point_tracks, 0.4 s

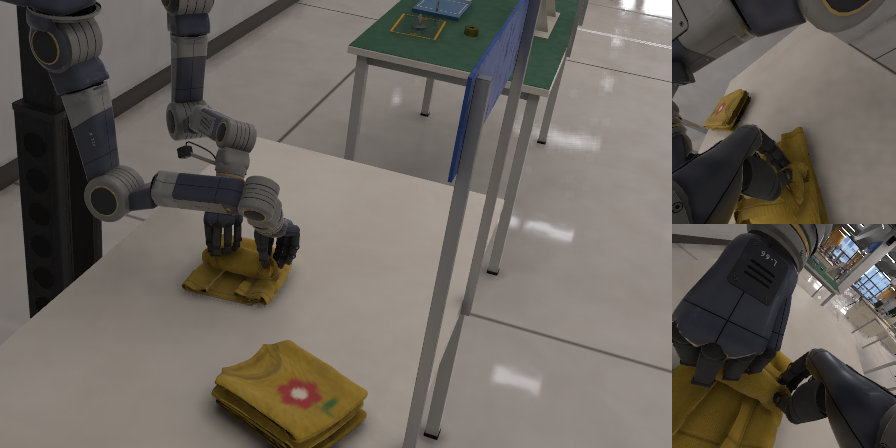R -141 77 1827, -11 86 50, 33 -45 83, 1, tips 17 41 123, 22 57 126, 4 56 126, -13 50 122, -28 52 109. L -253 49 1848, -11 86 51, 7 -50 86, 0, tips 14 -42 122, 17 -57 125, 4 -56 125, -13 -51 122, -28 -53 109. Base. Camera 1051, 11 -86 -50
0: (271.1, 209.8, 1.766)
1: (264.7, 262.7, 1.818)
2: (268.7, 257.8, 1.835)
3: (0.017, 0.041, 0.123)
4: (0.022, 0.057, 0.126)
5: (0.004, 0.056, 0.126)
6: (-0.013, 0.050, 0.122)
7: (-0.028, 0.052, 0.109)
10: (215.9, 196.5, 1.787)
11: (214.3, 244.2, 1.857)
12: (212.4, 249.2, 1.839)
13: (0.014, -0.042, 0.122)
14: (0.017, -0.057, 0.125)
15: (0.004, -0.056, 0.125)
16: (-0.013, -0.051, 0.122)
17: (-0.028, -0.053, 0.109)
base: (0.000, 0.000, 0.000)

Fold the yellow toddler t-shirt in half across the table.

0: (269.5, 216.4, 1.766)
1: (263.4, 269.0, 1.818)
2: (267.3, 264.2, 1.835)
3: (0.019, 0.066, 0.110)
4: (0.020, 0.039, 0.118)
5: (0.004, 0.048, 0.121)
10: (214.5, 202.8, 1.788)
11: (212.9, 250.2, 1.857)
12: (211.1, 255.3, 1.840)
13: (0.019, -0.066, 0.110)
14: (0.020, -0.039, 0.118)
15: (0.005, -0.049, 0.121)
